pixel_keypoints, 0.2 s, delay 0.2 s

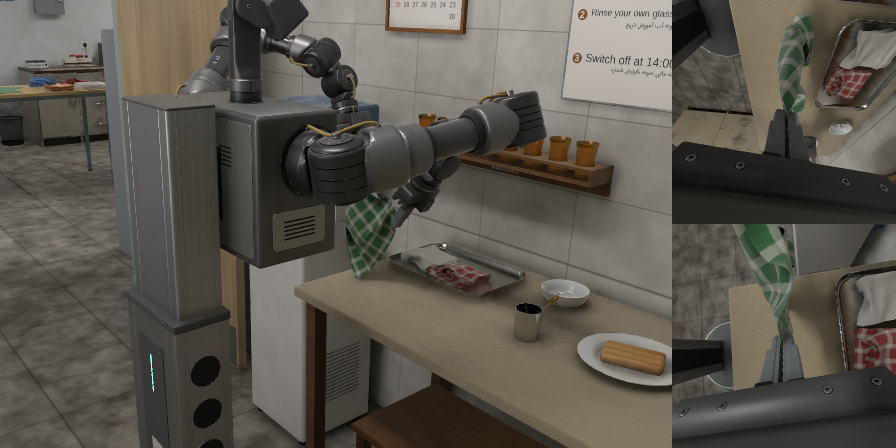R 154 -6 1655, -42 69 59, 70 -17 70, 2. L 55 -164 1697, 22 97 -4, 86 -18 49, 2. Base. Camera 689, 2 -95 -31

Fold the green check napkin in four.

R579417501562480496566479493 L502351531519412521514413523 B500500500
